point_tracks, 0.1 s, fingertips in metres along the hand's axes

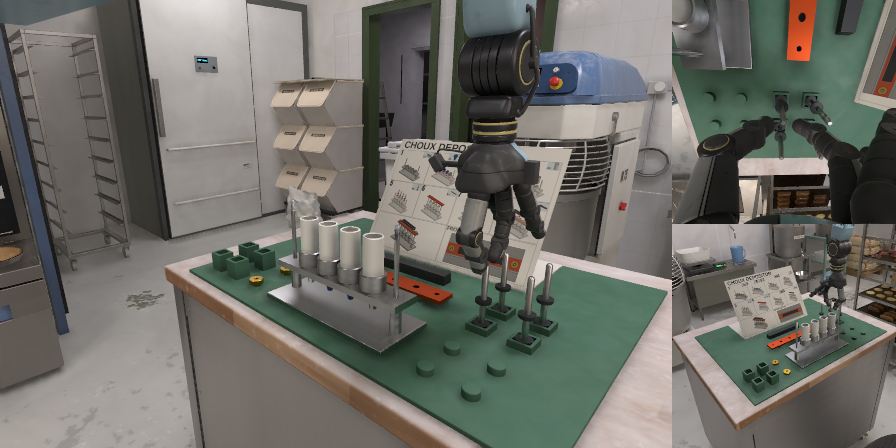R 237 47 657, 6 94 32, 72 -27 64, 23, tips 0 -25 176, 30 125 157, 0 21 178, -30 119 162. Camera 1277, -2 -96 -28
0: (490.6, 177.8, 0.619)
1: (479.5, 257.2, 0.644)
2: (492.8, 248.6, 0.671)
3 thumb: (0.000, -0.025, 0.176)
4 index: (0.030, 0.125, 0.157)
5 middle: (0.000, 0.021, 0.178)
6 ring: (-0.030, 0.119, 0.162)

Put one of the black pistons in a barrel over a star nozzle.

0: (489.6, 190.3, 0.624)
1: (479.8, 267.7, 0.651)
2: (490.8, 260.2, 0.674)
3 thumb: (0.000, -0.020, 0.176)
5 middle: (0.000, 0.018, 0.178)
6 ring: (-0.030, 0.124, 0.157)
